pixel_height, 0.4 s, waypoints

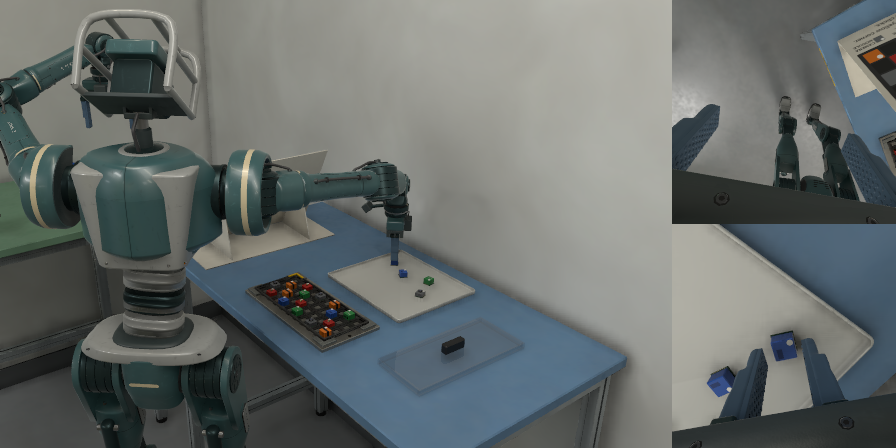R 171 871 1812, 1 100 0, 12 0 99, 32. L -605 502 1844, 0 100 0, 100 0 -8, 110. Base. Camera 910, 0 40 92, 100 0 0

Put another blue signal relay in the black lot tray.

R394256026500500500484 B500500500
